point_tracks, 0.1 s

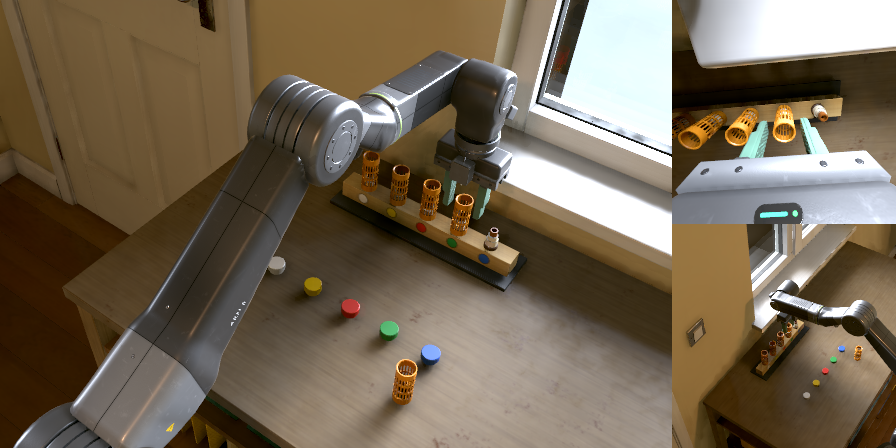R 214 -34 1235, -3 71 70, 81 42 -40, 45. Base. Camera 940, 3 -71 -70
0: (474.3, 146.0, 1.152)
1: (446.1, 194.7, 1.248)
2: (480.2, 210.7, 1.222)
base: (0.000, 0.000, 0.000)

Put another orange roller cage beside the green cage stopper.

0: (474.2, 146.2, 1.152)
1: (447.0, 195.3, 1.248)
2: (479.0, 210.4, 1.223)
